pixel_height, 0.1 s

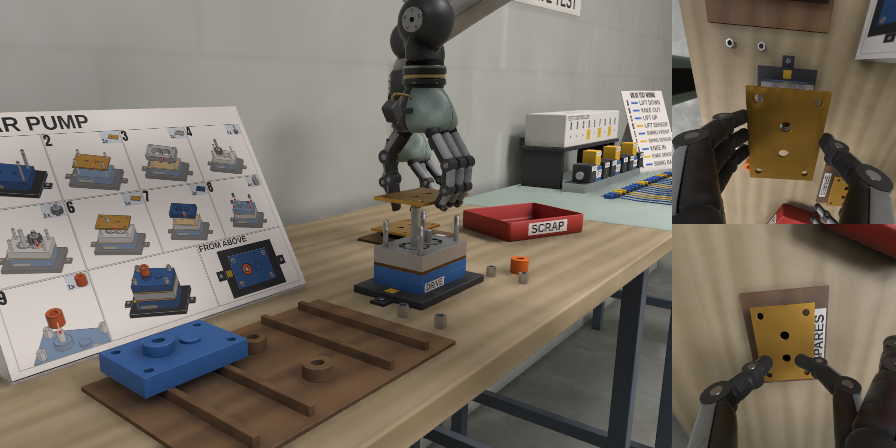R 136 217 1179, 0 100 -1, 74 0 -67, 24, tips 0 -22 145, 23 103 129, 0 20 147, -23 102 129. L 122 141 861, 0 100 0, -75 0 66, 78, tips 0 49 145, 23 -46 147, 0 -46 146, -23 -46 147. Base. Camera 287, 0 21 98, 100 1 0

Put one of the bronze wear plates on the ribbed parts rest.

R404203069500500500500t500499500i500500500m500500500r500500500 L417183158500500500485t500468494i500518498m500518498r500519498 B500500500
